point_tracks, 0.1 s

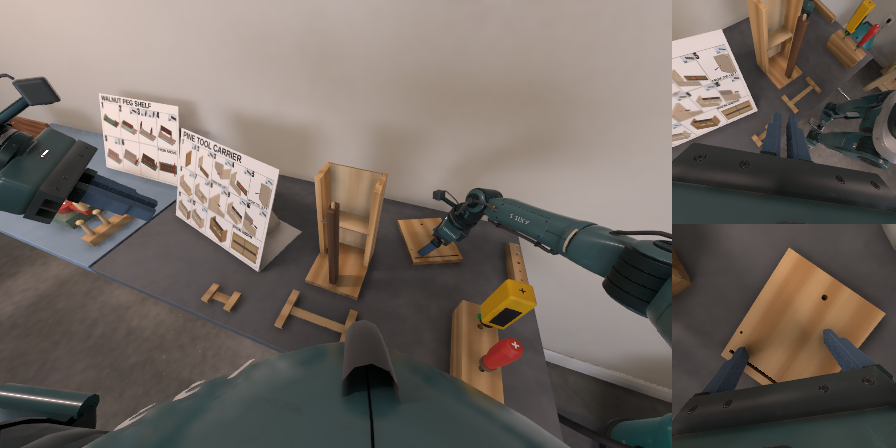R 291 51 733, -28 50 82, 62 -56 55, 104. L -281 -24 349, 59 38 71, 33 69 -64, 9. Base. Head 6 46. Camera 589, 0 -70 -72
0: (456.6, 219.9, 0.634)
1: (420.9, 252.3, 0.699)
2: (437.2, 228.1, 0.767)
10: (17.4, 160.6, 0.264)
11: (141.5, 213.5, 0.340)
12: (145.3, 200.7, 0.358)
base: (0.000, 0.000, 0.000)
head: (0.099, 0.798)

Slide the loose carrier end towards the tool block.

0: (455.1, 222.5, 0.637)
1: (423.2, 258.2, 0.695)
2: (434.1, 230.9, 0.770)
10: (18.8, 160.3, 0.264)
11: (142.2, 213.4, 0.340)
12: (146.0, 200.4, 0.359)
head: (0.098, 0.798)
